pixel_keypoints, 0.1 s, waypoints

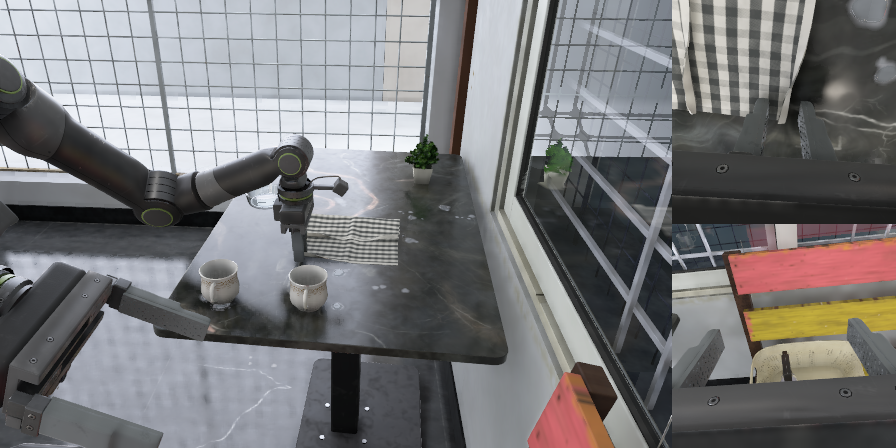R -125 115 416, 92 37 13, -6 47 -88, 110. L -72 55 1119, 3 86 50, -12 50 -86, 26. Camera 1288, 1 -88 -47

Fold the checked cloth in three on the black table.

R179642501360644501304829502 L459462501462547503466532498
